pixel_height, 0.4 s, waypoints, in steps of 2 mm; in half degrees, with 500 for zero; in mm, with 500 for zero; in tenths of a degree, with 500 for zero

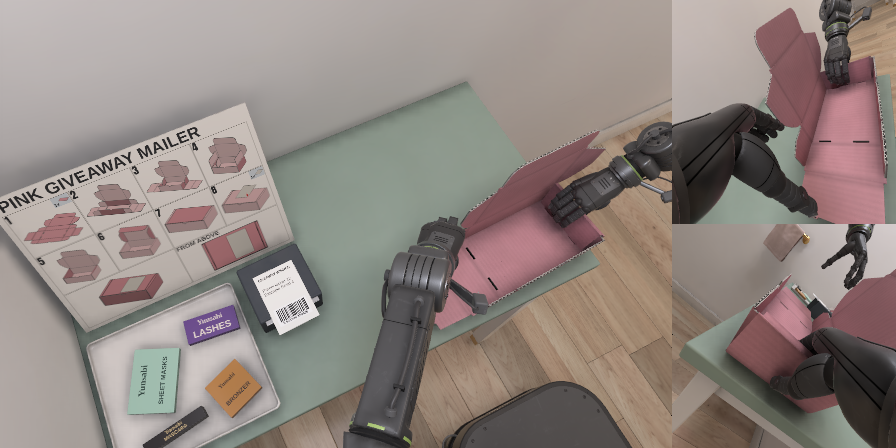R 458 932 433, -23 97 -12, -87 -26 -43, 10, tips 15 38 104, 17 59 105, 3 62 105, -10 61 102, -23 71 92. L 178 787 295, 17 99 3, -36 9 -93, 81, tips 12 9 104, 18 -88 105, 3 -87 106, -10 -88 102, -23 -86 87. Base. Camera 1738, 0 91 41, 100 0 0

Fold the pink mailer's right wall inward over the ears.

R570218404499500502490t498514494i500486496m500499500r501496499l500499500 L448259476500500500499t500500501i500500500m500500500r500500500l500499500 B501499500
